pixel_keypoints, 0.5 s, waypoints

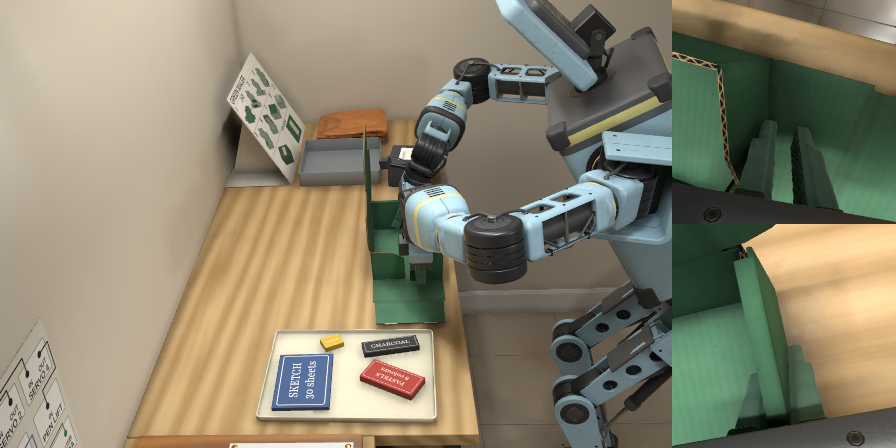R 151 -5 1900, -33 81 48, 5 -50 87, 9. L 184 112 1664, 8 74 67, -3 68 -74, 14. Base. Camera 970, -7 -87 -50

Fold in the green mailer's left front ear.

R577446507559508509559501505 L586491538589558534588540537 B500500500
